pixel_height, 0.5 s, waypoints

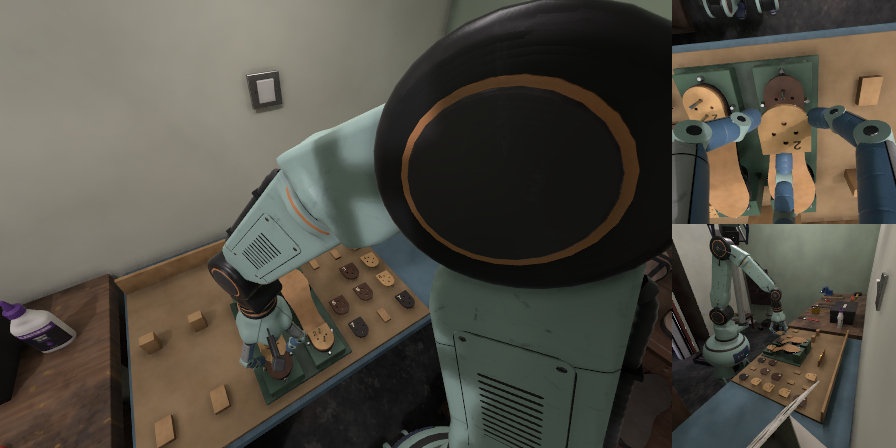R -126 557 246, 0 100 -1, -100 0 7, 47, tips 0 -32 146, 29 16 146, -25 15 146. Base. Camera 676, 0 68 73, 100 0 0

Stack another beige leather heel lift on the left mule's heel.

R276355095500498500485t500510496i487491495m512493496 B500500500
